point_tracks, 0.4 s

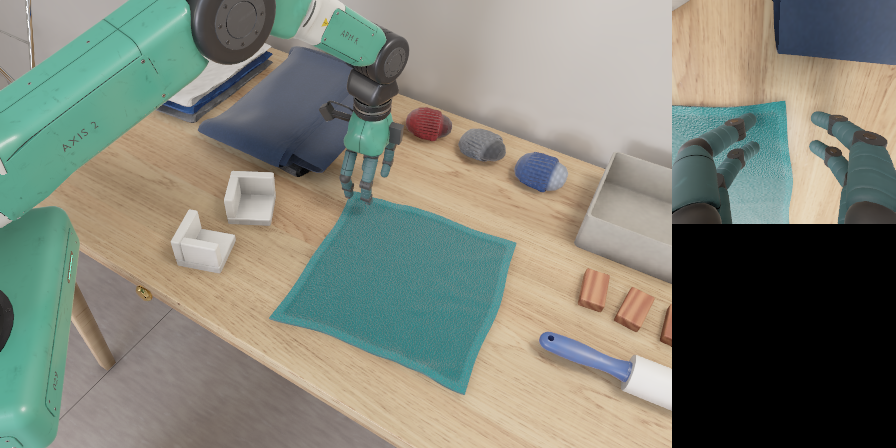R 55 -76 1015, -1 68 73, 42 -66 62, 59, tips 18 -37 147, 18 37 147, -18 37 147, -18 -37 147. Camera 736, 1 -68 -73
0: (370.0, 124.8, 0.928)
1: (357.6, 193.9, 0.991)
2: (374.8, 166.3, 1.040)
3: (0.018, -0.037, 0.147)
4: (0.018, 0.037, 0.147)
5: (-0.018, 0.037, 0.147)
6: (-0.018, -0.037, 0.147)

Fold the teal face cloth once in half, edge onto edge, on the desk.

0: (369.8, 128.8, 0.932)
1: (360.8, 192.2, 1.004)
2: (371.5, 174.5, 1.035)
3: (0.018, -0.021, 0.144)
4: (0.018, 0.017, 0.143)
5: (-0.018, 0.017, 0.143)
6: (-0.018, -0.017, 0.143)
